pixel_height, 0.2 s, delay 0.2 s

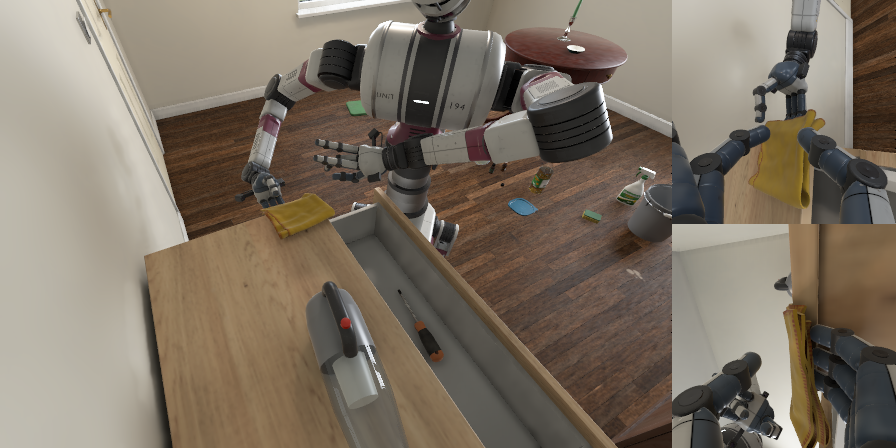R -160 641 692, 45 -27 -85, 13 96 -24, 44, tips 0 -30 145, 23 32 148, 0 31 148, -23 27 147. L -5 564 727, -88 42 21, 47 84 28, 25, tips 0 22 145, 23 -101 131, 0 -20 147, -23 -101 131. Camera 826, 0 73 69, 100 0 0

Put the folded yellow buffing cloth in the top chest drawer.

R276199190503500502490t500508500i500497499m500497499r500500500 L333171263500500500501t500500500i500497497m500500499r500497497
